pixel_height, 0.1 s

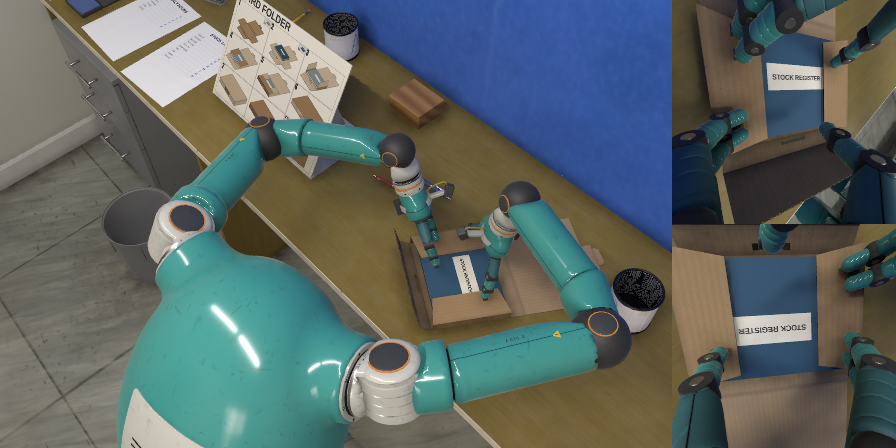R 213 1251 821, -22 97 9, -12 -12 99, 126, tips 0 -73 146, 12 73 147, -12 74 146. L 120 1236 850, 30 87 -40, 2 -42 -91, 79, tips 0 48 146, 12 -48 147, -12 -48 147. Base. Camera 1302, -5 80 60, 100 7 0

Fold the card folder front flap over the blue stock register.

R478264052500500500500t500498499i500500499m500500500 L431247066500500500500t500499500i500499500m500500499 B500500500
